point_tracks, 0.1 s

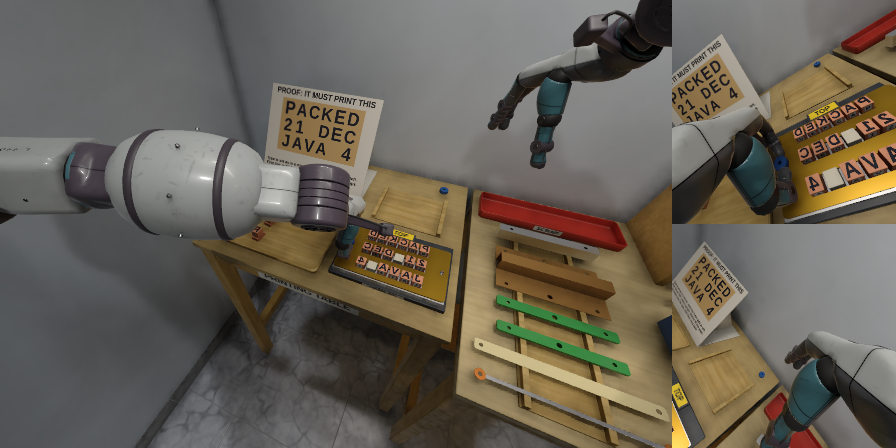R 343 -163 492, 0 70 72, -5 -71 70, 119, tips 21 -14 152, 30 130 154, 6 130 154. L 29 44 604, 0 70 72, -25 69 -68, 9, tips 26 -36 133, 27 -76 136, 8 -55 90. Base. Head -3 46. Camera 494, 0 -70 -72
0: (553.9, 65.3, 0.407)
1: (537.6, 156.7, 0.444)
2: (497.9, 120.9, 0.541)
3: (0.021, -0.014, 0.152)
4: (0.030, 0.130, 0.154)
5: (0.006, 0.130, 0.154)
10: (349.2, 202.8, 0.518)
11: (345.9, 246.4, 0.594)
12: (348.6, 237.2, 0.614)
13: (0.026, -0.036, 0.133)
14: (0.027, -0.076, 0.136)
15: (0.008, -0.055, 0.090)
base: (0.000, 0.000, 0.000)
head: (-0.050, 0.800)

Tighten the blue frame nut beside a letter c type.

0: (553.9, 65.3, 0.406)
1: (537.6, 156.8, 0.444)
2: (497.9, 120.9, 0.541)
3: (0.021, -0.013, 0.152)
5: (0.006, 0.130, 0.155)
10: (349.2, 202.9, 0.518)
11: (346.3, 245.1, 0.597)
12: (348.2, 238.7, 0.611)
13: (0.023, -0.041, 0.132)
14: (0.027, -0.071, 0.134)
